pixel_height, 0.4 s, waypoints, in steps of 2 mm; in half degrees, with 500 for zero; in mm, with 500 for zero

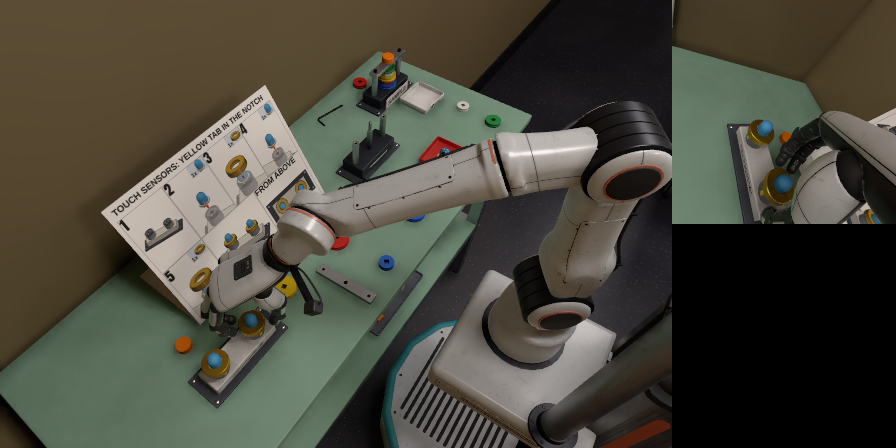R -176 827 381, 0 100 1, -99 0 -15, 60, tips 22 26 176, 34 106 178, 9 107 178, -14 57 94, -30 56 85. Camera 1749, -2 81 59, 100 2 0

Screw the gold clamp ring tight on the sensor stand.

R251320461498448500501t500500500i500501500r500500500l500500500
